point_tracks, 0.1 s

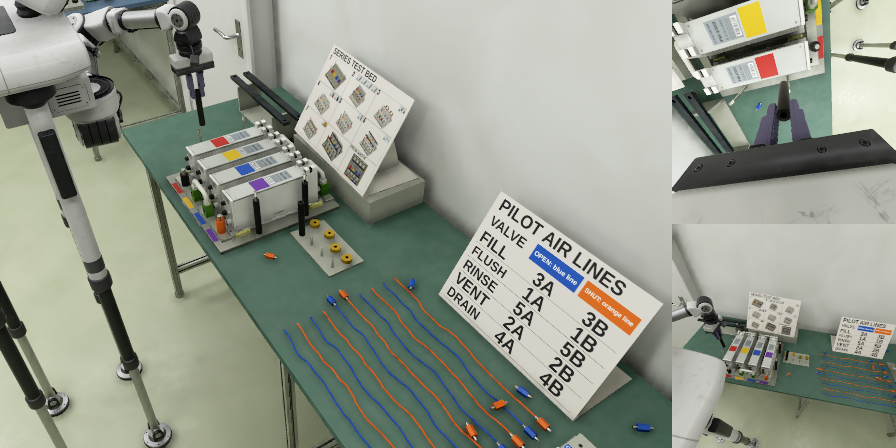R -401 -379 1713, 0 77 63, -84 34 -41, 17. Base. Camera 1082, 1 -77 -64
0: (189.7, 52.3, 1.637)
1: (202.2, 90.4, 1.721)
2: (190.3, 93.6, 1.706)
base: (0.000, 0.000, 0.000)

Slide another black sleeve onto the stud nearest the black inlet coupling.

0: (186.3, 52.9, 1.654)
1: (196.0, 91.2, 1.734)
2: (189.6, 92.9, 1.726)
